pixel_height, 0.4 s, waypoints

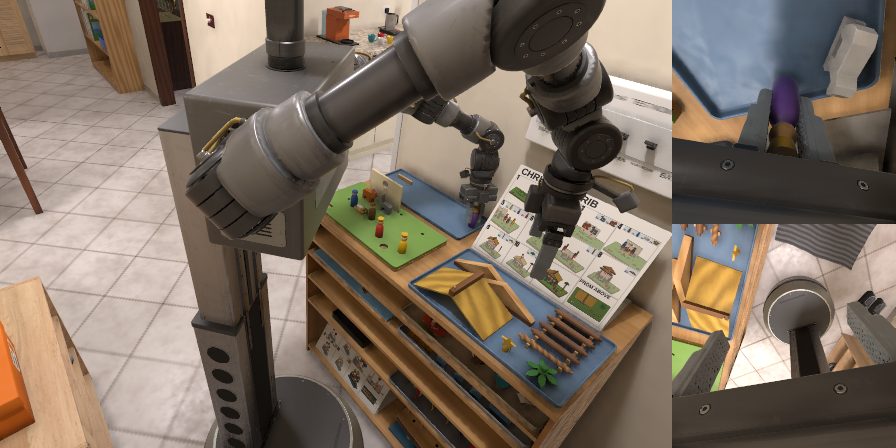R 364 452 556, 0 100 0, -34 0 -94, 110. L 499 817 1159, 2 98 -17, 99 0 13, 23. Base. Camera 862, 2 59 80, 100 -4 0

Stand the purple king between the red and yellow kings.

R536248410 L443214090499534495477 B500500500
